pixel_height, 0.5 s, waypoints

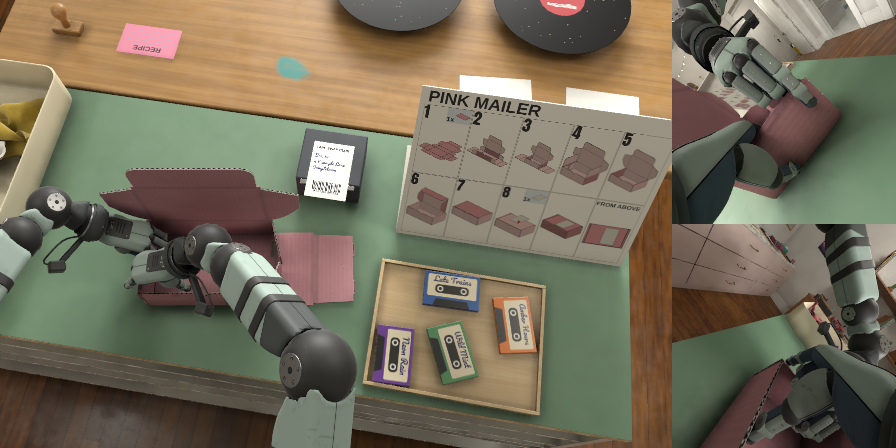R -304 1040 316, -13 99 0, -99 -13 1, 61, tips 13 -11 103, 13 89 104, 5 37 63, -8 34 56. L -331 1080 385, 20 98 -3, -97 20 10, 5, tips 13 -32 104, 18 -50 105, 3 -49 104, -11 -49 101. Base. Camera 1100, 1 92 38, 100 -1 0

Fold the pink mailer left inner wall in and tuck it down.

R156287049500502500499t500500500i500500500m500500500r500500499 L151255020500500500495t501490496i499504499m500505498r500500500 B500500500
